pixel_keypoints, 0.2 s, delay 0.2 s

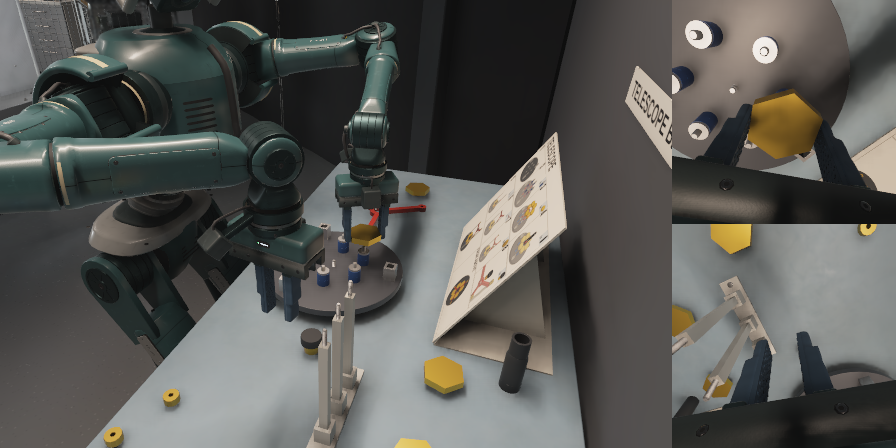R -73 107 617, -1 88 48, -87 -24 42, 26. L 56 18 927, -1 86 50, 98 -9 16, 57. Base. Camera 1382, 1 -87 -50

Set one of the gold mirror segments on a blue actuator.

R438500500 L530433505544514504511518505 B500500500
